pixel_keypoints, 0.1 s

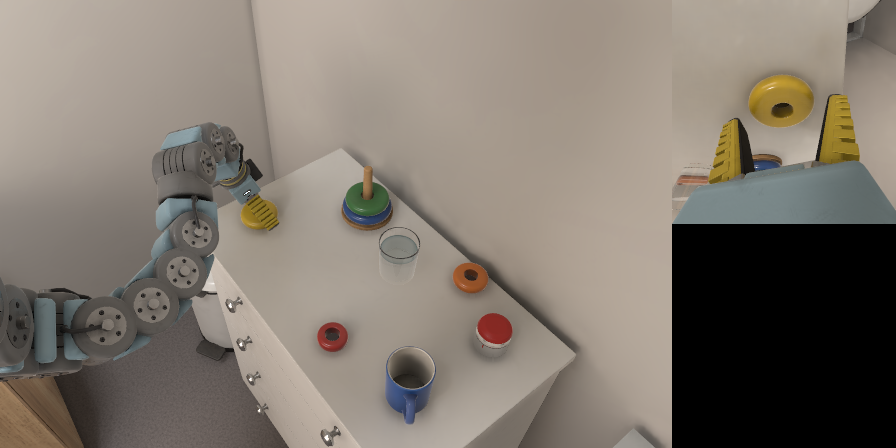R -164 -33 1278, 31 50 81, -52 -63 58, 92. Base. Camera 948, -2 -67 -74

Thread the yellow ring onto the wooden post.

R400434503436503503414457503 B500500500
